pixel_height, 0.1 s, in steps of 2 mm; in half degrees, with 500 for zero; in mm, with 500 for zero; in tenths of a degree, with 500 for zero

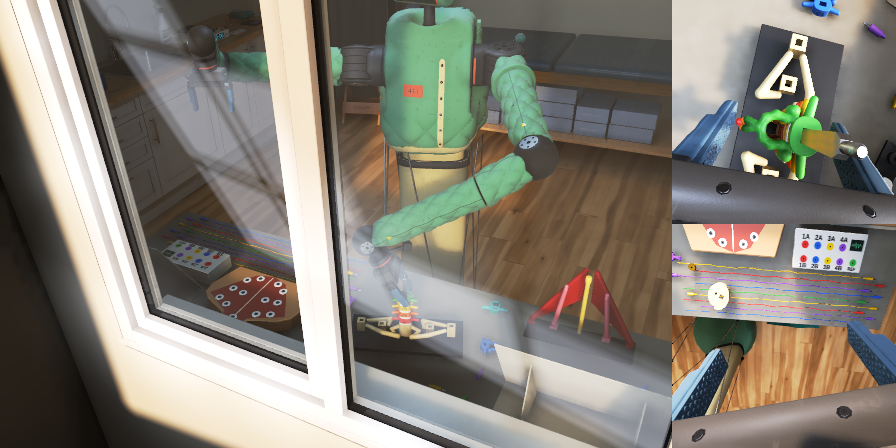R -434 707 1863, 0 100 0, -98 0 22, 110. L 124 1161 1454, 50 86 -9, -18 0 -98, 82. Base. Camera 2097, -4 53 85, 100 7 0

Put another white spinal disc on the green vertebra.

R213106695500500500500 L402286479500501501500 B500500500
